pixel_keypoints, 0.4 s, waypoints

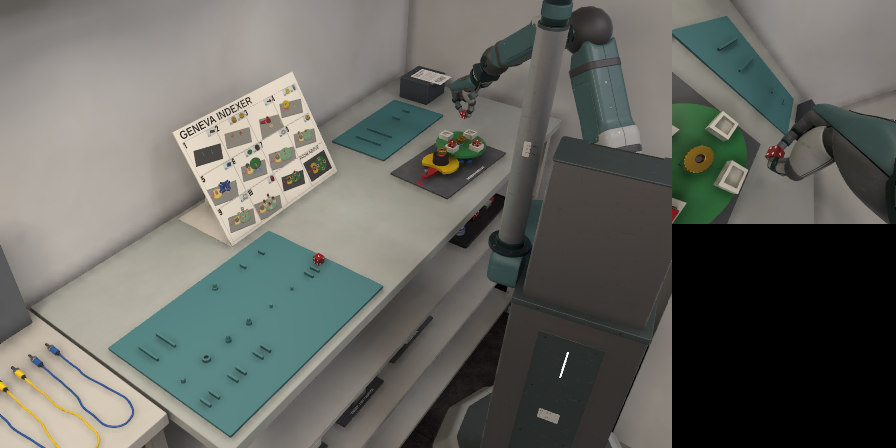R 375 -330 1855, 21 67 71, -62 -47 62, 6, tips 16 31 124, 16 60 126, 7 45 63. Base. Camera 960, -1 -80 -60

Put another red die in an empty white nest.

R607298481612350484607347481t501511497i502489497m500500500 B500500500
